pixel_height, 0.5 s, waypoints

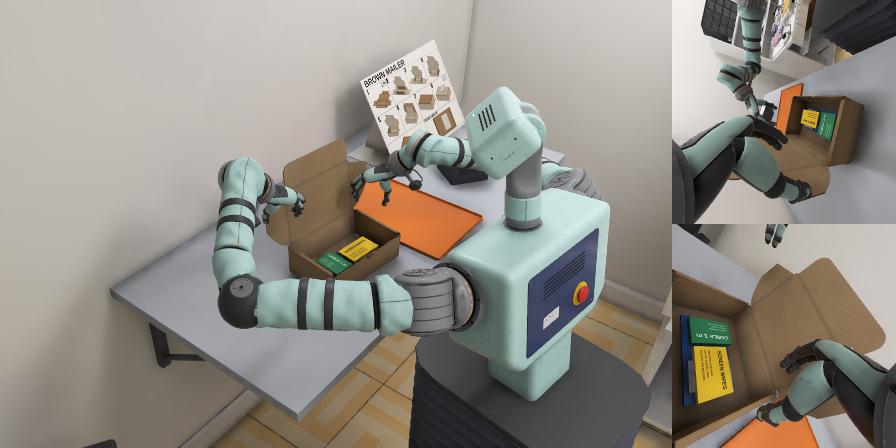R 90 952 1421, -10 99 14, -98 -13 17, 57, tips 13 5 105, 18 74 106, 3 75 105. L -117 881 1248, -15 91 39, -91 4 -42, 57, tips 13 -4 104, 18 -74 105, 4 -74 105. Base. Camera 1098, 0 59 81, 100 0 0

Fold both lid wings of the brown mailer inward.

R374182176516438503501t500500500i500500500m500500500 L281215217500500500499t500500500i500500500m500500500
